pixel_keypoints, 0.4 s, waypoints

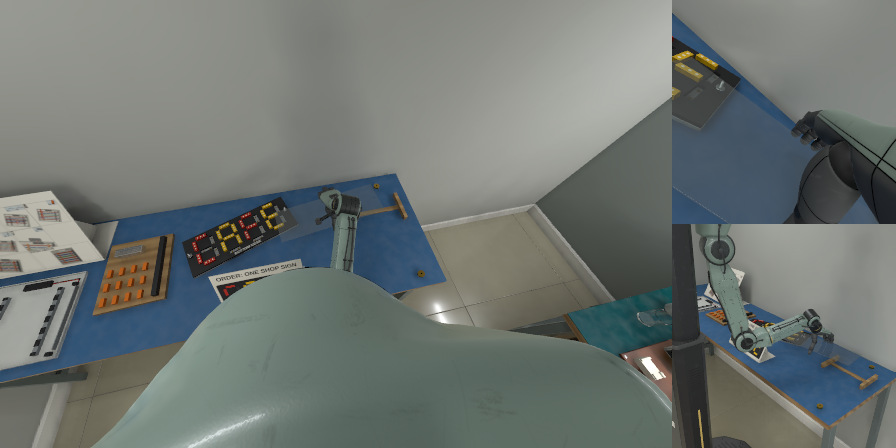R -31 -44 963, -2 47 88, -35 -83 43, 115, tips 20 -23 141, 27 143 136, 5 143 137, -16 143 135. Base. Camera 863, 0 -51 -86

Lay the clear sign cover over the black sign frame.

R473464492481507492470469492t499528508i500483506m500490503r500494502 B500500500
